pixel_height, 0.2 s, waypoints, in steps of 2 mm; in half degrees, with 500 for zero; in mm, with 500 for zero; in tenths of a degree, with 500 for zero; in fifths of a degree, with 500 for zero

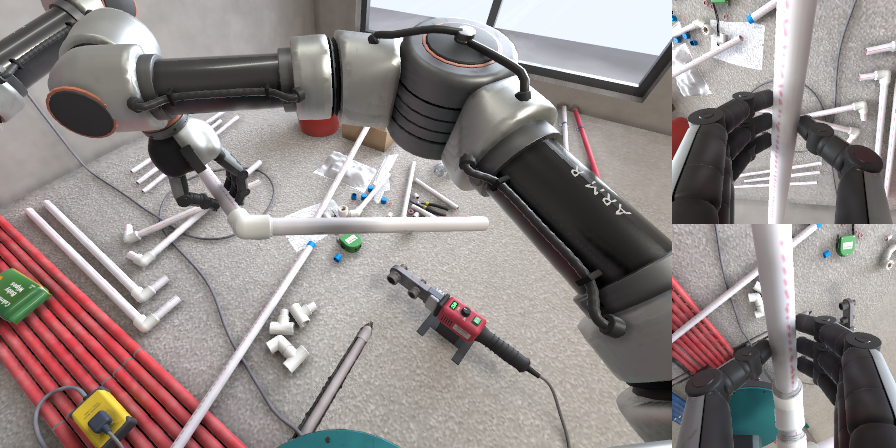R -191 352 380, 19 97 13, 78 -22 59, 18, tips 0 -19 144, 23 17 147, 0 17 147, -23 17 147. L -358 355 605, 18 97 13, -78 22 -58, 18, tips 0 20 144, 23 -16 147, 0 -16 147, -23 -16 147. Base. Head -5 48. Camera 863, 0 74 67, 100 0 0

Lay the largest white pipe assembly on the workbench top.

R218186266500500500485t500524489i500483493m500483493r500483493 L167117264500500500485t500475488i500518493m500518493r500516494 B500500500
